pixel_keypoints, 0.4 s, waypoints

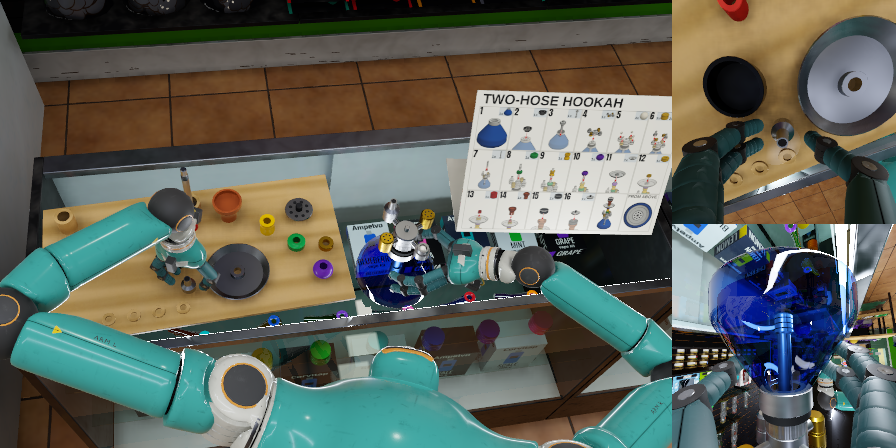R 131 62 1281, -89 -5 45, -31 80 -51, 90, tips 0 -52 146, 12 62 148, -12 49 147. L -276 104 1275, -7 53 84, 95 30 -11, 44, tips 0 31 145, 12 -30 146, -12 -30 146. Base. Camera 1190, 7 -53 -84

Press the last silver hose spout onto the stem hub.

R628557505573520503561582509t500517500i500486502m500486499 L345541513370596512337579512t500500500i500500500m500500500 B500500500
